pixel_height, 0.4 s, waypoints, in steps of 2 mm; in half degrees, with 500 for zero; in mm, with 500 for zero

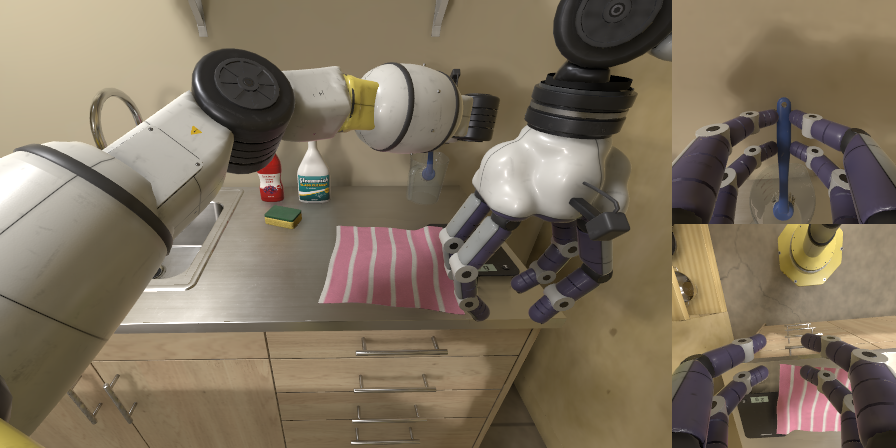R 241 327 330, 0 100 0, -100 0 5, 54, tips 29 -40 234, 29 40 234, -29 40 234, -29 -40 234. L 297 246 979, 5 25 97, 100 0 -5, 16, tips 30 20 234, 29 -21 234, -29 -21 234, -29 22 234. Camera 1407, 0 54 84, 100 0 0

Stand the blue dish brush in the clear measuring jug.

R502292540500500500501t500500500i500500500m500500500r500500500 L429135556500500500485t500488495i500519492m500520492r500479491
